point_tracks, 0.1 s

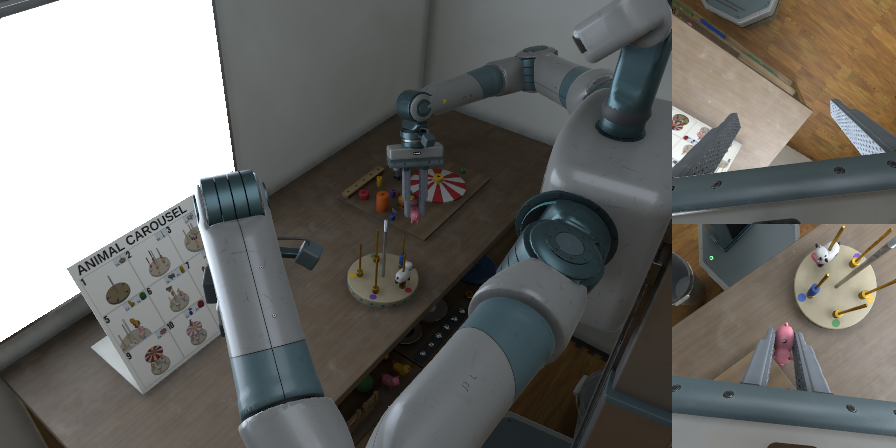R 195 -32 1513, 4 94 34, -99 7 -8, 25. L -112 180 829, 1 77 63, 6 63 -77, 128. Base. Camera 1818, -1 -77 -63
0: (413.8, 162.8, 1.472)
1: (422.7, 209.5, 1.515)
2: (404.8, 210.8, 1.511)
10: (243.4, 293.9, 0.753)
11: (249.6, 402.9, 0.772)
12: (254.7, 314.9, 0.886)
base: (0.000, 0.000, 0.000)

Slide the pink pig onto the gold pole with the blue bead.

0: (403.3, 163.3, 1.403)
1: (415.0, 210.4, 1.450)
2: (401.2, 214.1, 1.440)
10: (243.4, 294.1, 0.752)
11: (249.7, 403.0, 0.772)
12: (254.7, 314.9, 0.886)
